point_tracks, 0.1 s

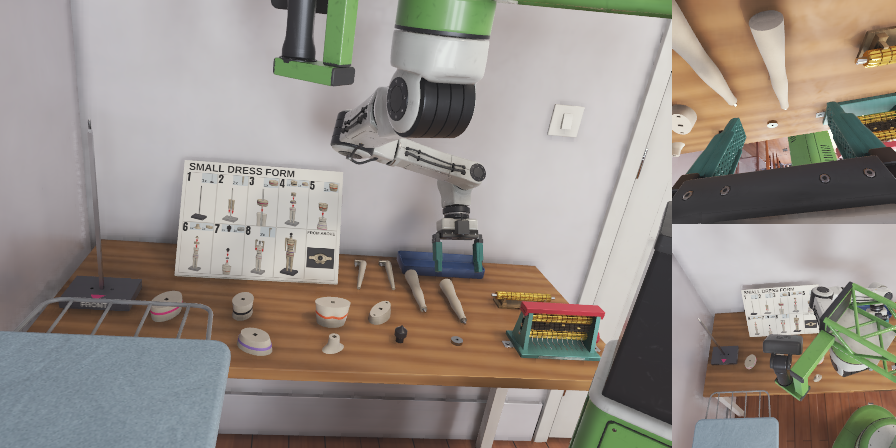R 310 110 1338, 0 99 -16, 99 2 14, 94. Base. Camera 683, 10 -92 -38
0: (455.6, 219.7, 1.358)
1: (435.7, 266.0, 1.331)
2: (478.8, 266.6, 1.346)
base: (0.000, 0.000, 0.000)

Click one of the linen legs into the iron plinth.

0: (456.7, 220.3, 1.359)
1: (434.8, 265.9, 1.335)
2: (478.1, 268.0, 1.348)
